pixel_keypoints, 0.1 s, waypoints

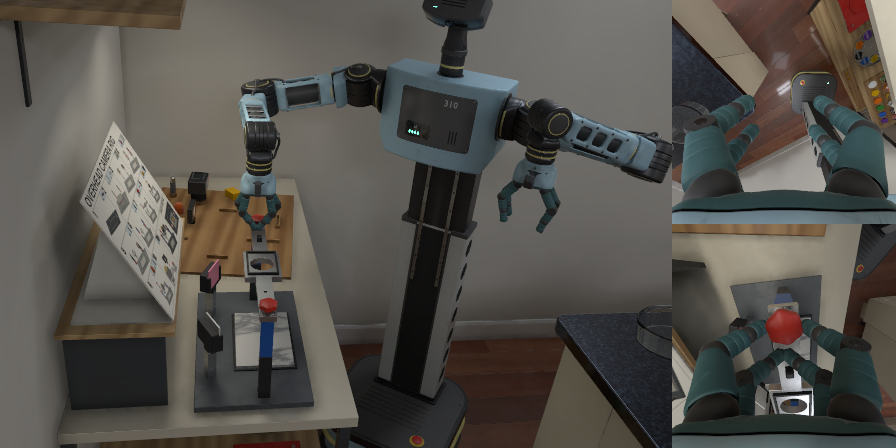R -191 -5 1550, -9 88 46, 99 4 10, 30, tips 19 -23 130, 19 24 131, -19 5 130, -19 -5 130. L 401 -13 1360, -9 88 46, -89 -28 37, 60, tips 19 38 131, 19 -38 131, -19 -37 131, -19 38 131. Base. Camera 978, 9 -88 -46

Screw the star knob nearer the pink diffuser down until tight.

R420427500412492504425497496t500518493i500471488m500476483r500524485 L699412500666481501707498499t500500500i500501500m500500500r500500500 B500500500
